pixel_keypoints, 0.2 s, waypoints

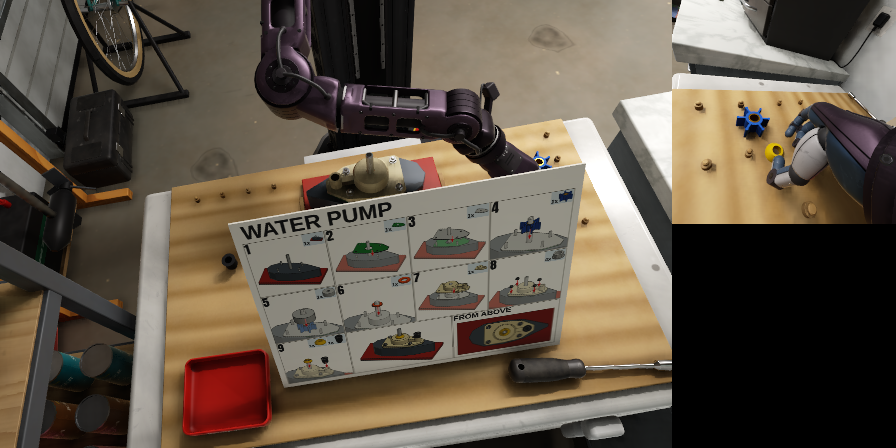R 315 -82 803, 28 22 93, 79 50 -36, 18, tips 13 17 90, 14 59 90, 5 36 60, -8 34 53, -18 33 48. Base. Camera 737, -11 -46 -88

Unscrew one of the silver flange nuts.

R685382479666413483690430480t500497501i500504501m500500503r500500502l500500501 B500500500
